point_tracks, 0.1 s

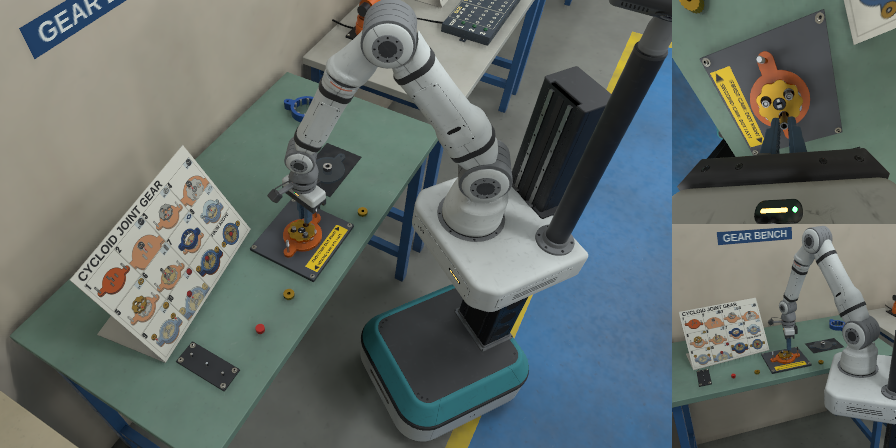R -80 -21 1457, 0 62 78, -73 -54 43, 11. Base. Camera 1199, 0 -63 -78
0: (302.5, 184.1, 1.363)
1: (308.7, 218.2, 1.450)
2: (300.5, 212.0, 1.463)
base: (0.000, 0.000, 0.000)

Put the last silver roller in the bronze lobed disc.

0: (302.2, 185.5, 1.367)
1: (306.9, 218.4, 1.457)
2: (301.6, 214.3, 1.465)
